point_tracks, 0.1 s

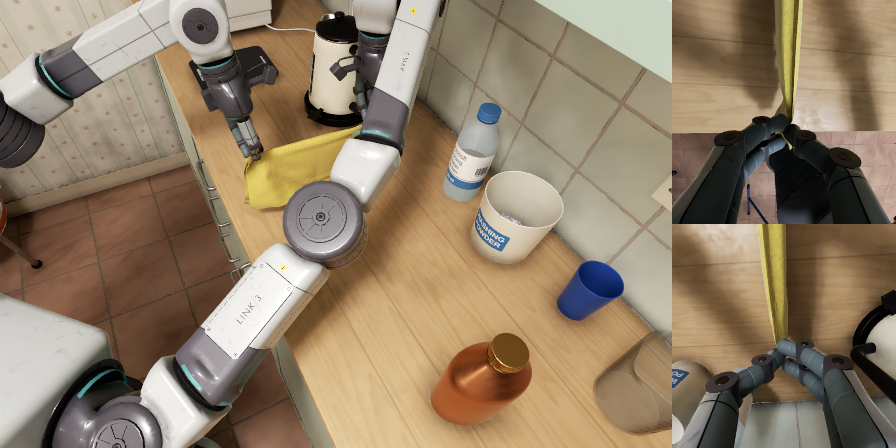R 71 -216 830, 2 58 81, -46 -72 53, 0, tips 0 -8 146, 12 2 146, -12 5 147. L -148 -133 755, 16 65 74, 45 62 -64, 0, tips 0 8 147, 12 -4 148, -12 -5 147. Camera 700, 3 -61 -79
0: (374.2, 57.8, 0.732)
1: (373.6, 115.8, 0.824)
2: (368.5, 109.9, 0.835)
3: (0.000, -0.008, 0.146)
4: (0.012, 0.002, 0.146)
5: (-0.012, 0.005, 0.147)
10: (228.1, 89.2, 0.666)
11: (253.7, 151.5, 0.748)
12: (250.0, 145.8, 0.761)
13: (0.000, 0.008, 0.147)
14: (0.012, -0.004, 0.148)
15: (-0.012, -0.005, 0.147)

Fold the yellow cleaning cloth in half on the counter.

0: (374.2, 57.8, 0.732)
1: (373.7, 115.9, 0.824)
2: (368.5, 109.8, 0.835)
3: (0.000, 0.003, 0.141)
4: (0.012, -0.004, 0.144)
5: (-0.012, -0.004, 0.143)
10: (228.1, 89.2, 0.666)
11: (253.6, 151.5, 0.748)
12: (250.0, 145.8, 0.761)
13: (0.000, -0.005, 0.141)
14: (0.012, 0.006, 0.144)
15: (-0.012, 0.002, 0.144)
